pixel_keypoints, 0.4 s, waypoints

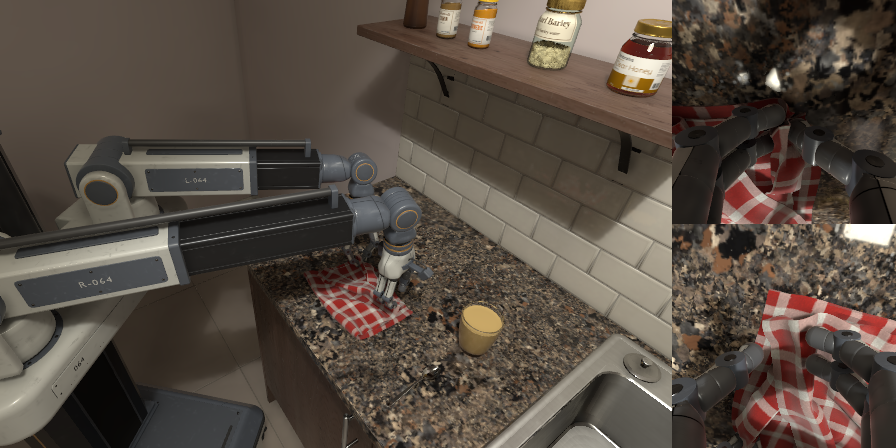R 136 156 928, 7 75 65, -66 52 -53, 31, tips 0 -24 145, 12 24 146, -12 24 146. L 61 90 1071, 1 91 42, 94 -15 32, 1, tips 0 10 144, 12 -7 145, -12 -10 146. Camera 744, 2 -79 -61

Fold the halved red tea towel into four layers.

R557554504562596507549621500t500495500i500503500m500504500 L523489502527550503518553500t500502501i500496502m500500500
